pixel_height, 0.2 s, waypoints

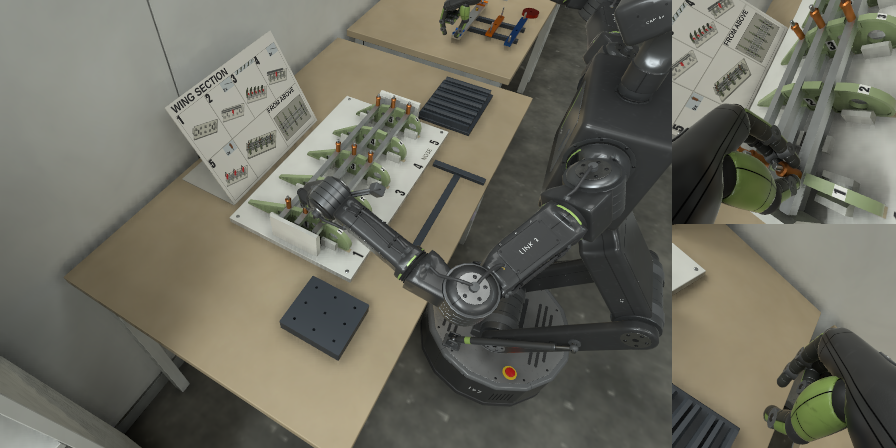R 364 700 1326, 0 100 -1, -90 0 44, 11, tips 15 28 125, 15 65 126, 7 43 74, -10 40 66, -22 39 60. L -27 792 652, -3 100 5, 26 6 -96, 4, tips 15 -36 124, 24 -54 125, 6 -57 125, -10 -43 55, -22 -42 50. Base. Camera 884, 0 78 62, 100 0 0

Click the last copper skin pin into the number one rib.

R450031183500500500501t500500500i500500500m499501500r500500500l501500500 L323214092500500500522t500510500i500487500m500489500r500502504l501502503 B500500500
